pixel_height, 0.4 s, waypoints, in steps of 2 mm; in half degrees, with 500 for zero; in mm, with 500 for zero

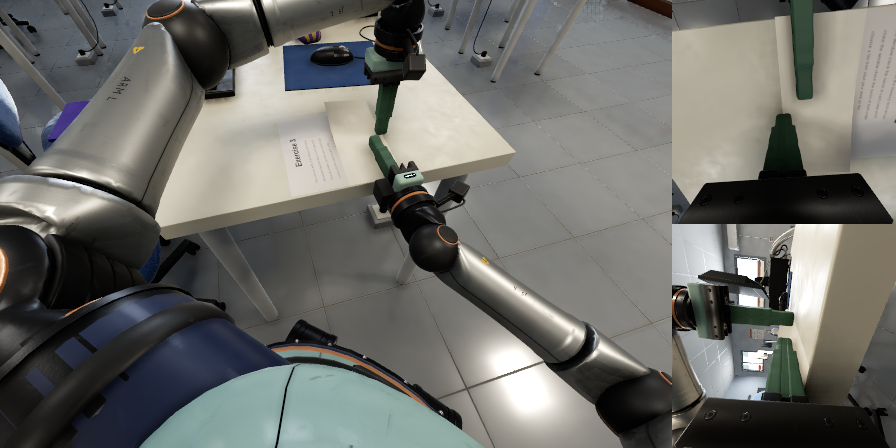R 73 329 402, -28 1 96, 0 100 -1, 0. L 88 330 453, -1 100 1, -97 -1 -26, 0. Camera 1083, 0 83 56, 100 0 0

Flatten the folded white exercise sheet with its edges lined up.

R374149369498500501501 L376124373501500501501
